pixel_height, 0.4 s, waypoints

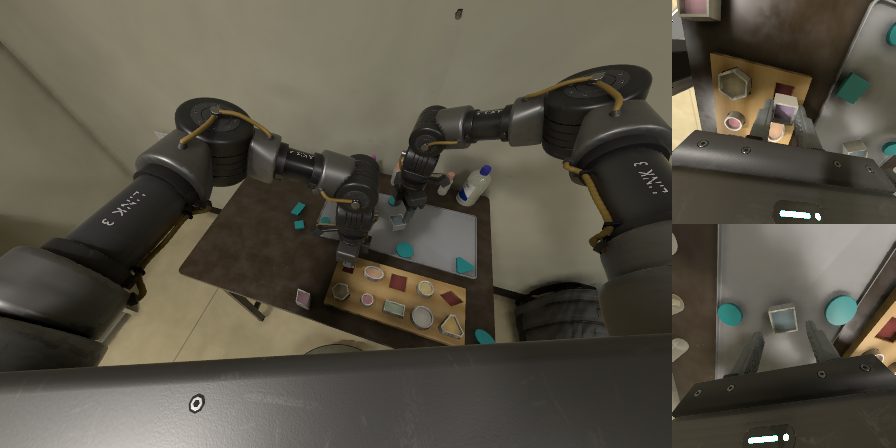R 206 602 453, 0 100 0, 23 0 -97, 59. L 39 603 293, 0 100 0, 31 0 95, 29. Base. Camera 688, 0 83 56, 100 0 0

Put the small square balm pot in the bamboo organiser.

R399214063 L348260064500500500492 B500500500
